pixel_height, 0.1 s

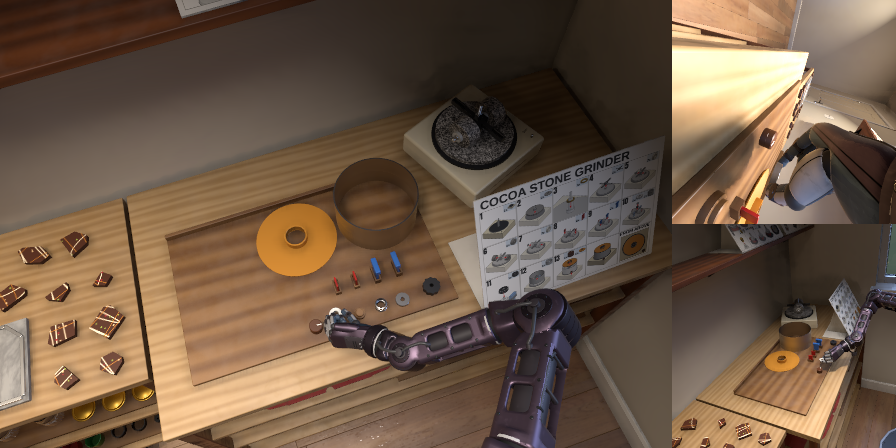R -76 1097 360, -31 47 83, -94 -1 -34, 13, tips 13 21 105, 13 57 106, 5 37 57, -8 34 51, -17 33 46. Base. Camera 1156, -6 88 47, 100 7 0

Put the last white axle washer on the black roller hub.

R336315060500500500487t501507499i501493499m500500498r500501498l500500499 B500500500
